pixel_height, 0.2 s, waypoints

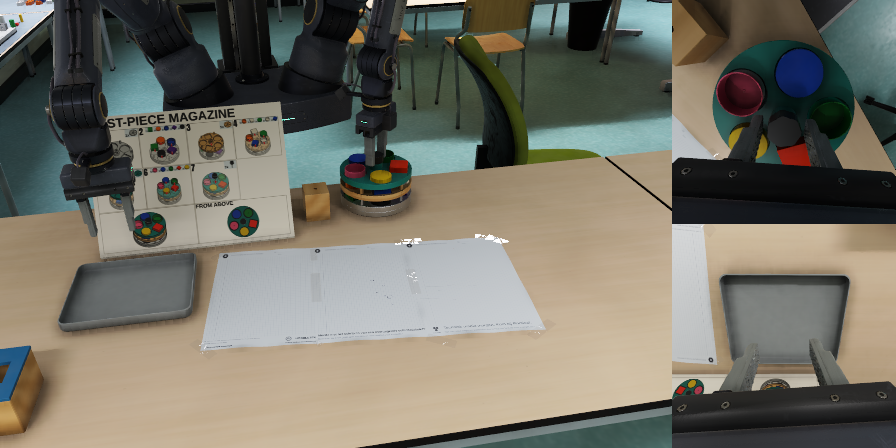R -419 550 891, 0 100 0, -97 0 -23, 55. L 75 604 1260, -1 100 0, 53 0 85, 45. Base. Camera 722, -2 53 85, 100 3 0

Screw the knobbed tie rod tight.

R111225172 L375155118500405500500 B500500500
